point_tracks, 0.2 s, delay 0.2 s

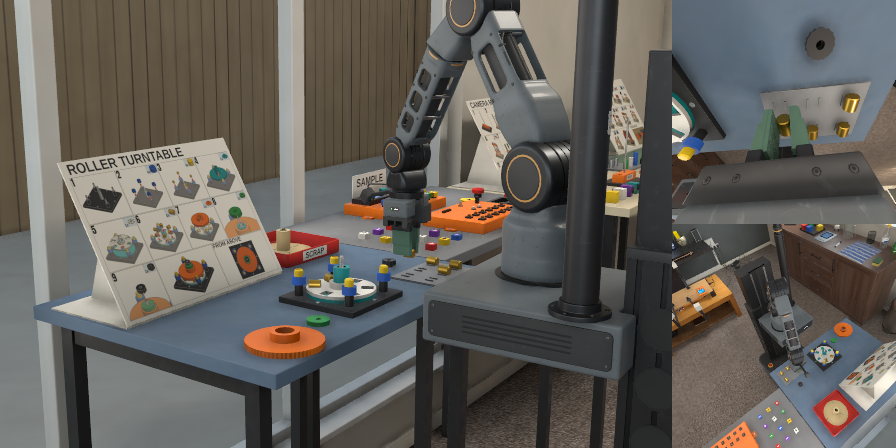R 139 47 1821, 1 98 21, 53 -18 83, 16. Base. Camera 496, 0 -98 -22
0: (405.5, 187.2, 1.796)
1: (400.5, 248.6, 1.806)
2: (409.0, 244.9, 1.836)
base: (0.000, 0.000, 0.000)

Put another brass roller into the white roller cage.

0: (377.1, 175.1, 1.722)
1: (376.0, 238.6, 1.737)
2: (377.6, 236.2, 1.756)
